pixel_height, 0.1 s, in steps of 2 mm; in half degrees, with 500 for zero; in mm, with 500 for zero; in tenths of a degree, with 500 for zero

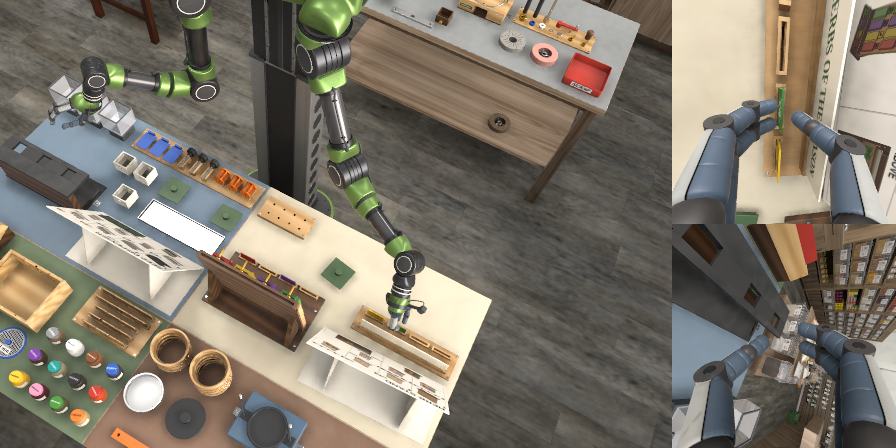R -776 1544 1205, -80 50 -32, -47 -87 -18, 32, tips 0 -25 145, 12 23 146, -12 24 147. L 334 1732 623, 15 96 -22, -50 -12 -86, 15, tips 0 17 145, 12 -16 147, -12 -16 147. Base. Camera 2602, 7 87 49, 100 -8 0

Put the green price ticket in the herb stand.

R059121529500500500501t500500500i500500500m500500500 L397324424500500500499t500500500i500500500m500500500 B500500500
